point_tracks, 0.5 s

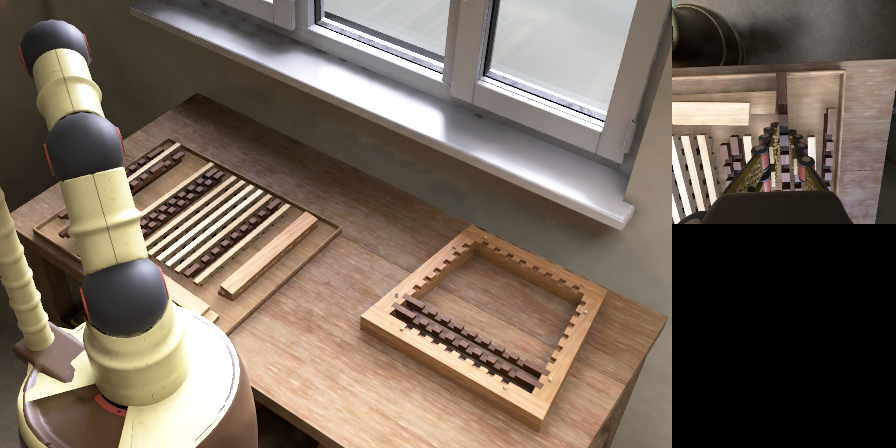R -569 -32 1976, 0 73 68, -80 -41 44, 13. Base. Camera 1388, 0 -73 -68
0: (80.7, 169.6, 1.894)
1: (96.1, 212.3, 1.969)
2: (86.5, 206.5, 1.984)
base: (0.000, 0.000, 0.000)

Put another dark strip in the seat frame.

0: (112.3, 162.3, 1.851)
1: (125.3, 206.5, 1.925)
2: (118.1, 200.5, 1.940)
